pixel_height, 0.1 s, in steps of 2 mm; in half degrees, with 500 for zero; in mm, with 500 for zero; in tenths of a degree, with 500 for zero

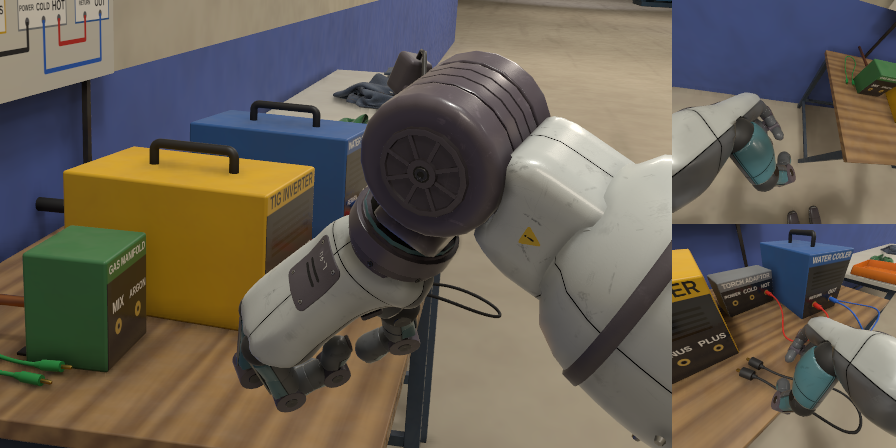R 156 474 1588, -44 86 -25, -40 6 91, 19, tips 24 31 133, 26 85 135, 8 54 93. L 21 294 656, 28 74 61, 91 -41 7, 13, tips 24 -35 133, 26 -82 135, 9 -55 93. Base. Camera 1382, 1 27 96, 100 -5 0

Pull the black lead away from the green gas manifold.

R404250449502507508499t500500499i500500500m500499500 L345368544500500500501t500500500i500499500m500500500 B500500500
